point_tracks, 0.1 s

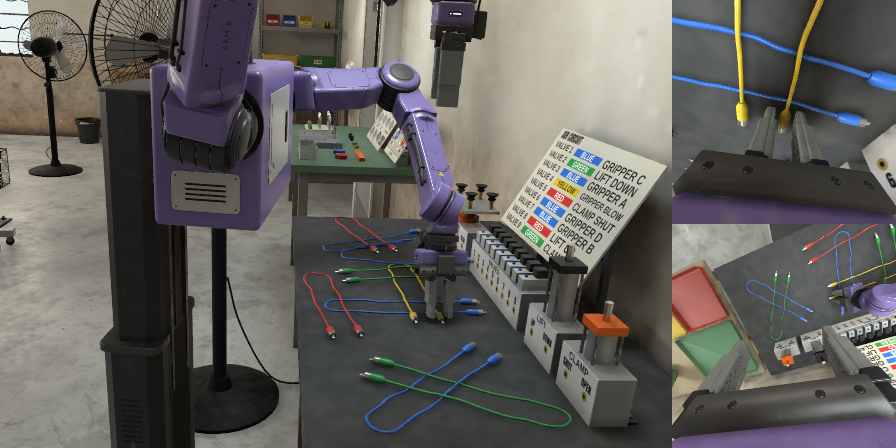R 154 -185 891, -5 95 30, 8 -30 95, 94. L 204 173 1238, -2 100 3, 99 1 13, 24. Base. Camera 541, 5 -95 -30
0: (452.0, 4.1, 0.856)
1: (446.8, 97.4, 0.837)
2: (439.8, 89.6, 0.946)
10: (439.8, 249.9, 1.234)
11: (449.2, 310.5, 1.240)
12: (427.6, 310.5, 1.235)
base: (0.000, 0.000, 0.000)

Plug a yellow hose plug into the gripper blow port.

0: (452.0, 4.1, 0.856)
1: (446.8, 97.4, 0.837)
2: (439.8, 89.5, 0.946)
10: (440.2, 249.9, 1.235)
11: (443.4, 310.6, 1.239)
12: (433.6, 310.5, 1.237)
base: (0.000, 0.000, 0.001)
